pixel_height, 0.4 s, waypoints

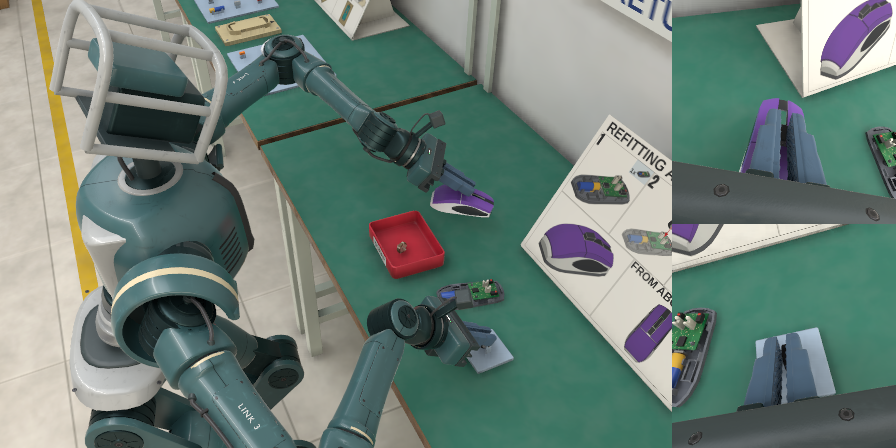R 192 932 733, 76 58 30, 37 0 -93, 6. L 203 868 1050, 82 55 -18, -22 1 -98, 8. Base. Camera 978, -4 67 74, 100 6 0

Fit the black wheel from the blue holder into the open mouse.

R485331056500500500494 L466186110500499500493 B500500500
